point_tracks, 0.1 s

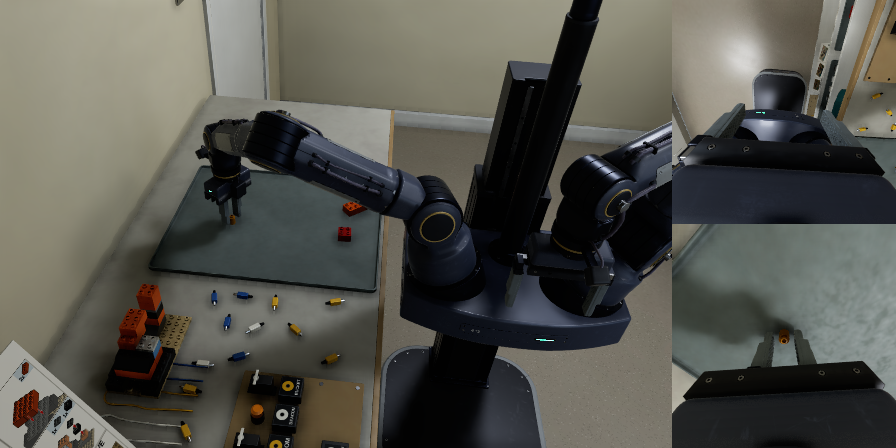R -260 -22 1386, -3 77 64, 58 -50 64, 28. L 335 123 878, -4 77 64, -99 -11 7, 110. Base. Camera 906, 4 -77 -64
0: (226.0, 174.3, 1.310)
1: (223.4, 219.0, 1.371)
2: (237.2, 209.5, 1.402)
10: (571.5, 244.4, 0.801)
11: (506.2, 296.4, 0.883)
12: (590.5, 306.0, 0.873)
base: (0.000, 0.000, 0.000)

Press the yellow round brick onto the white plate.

0: (226.7, 176.2, 1.314)
1: (224.1, 220.7, 1.375)
2: (237.8, 211.1, 1.406)
10: (571.7, 244.3, 0.801)
11: (506.3, 296.3, 0.883)
12: (590.6, 306.0, 0.873)
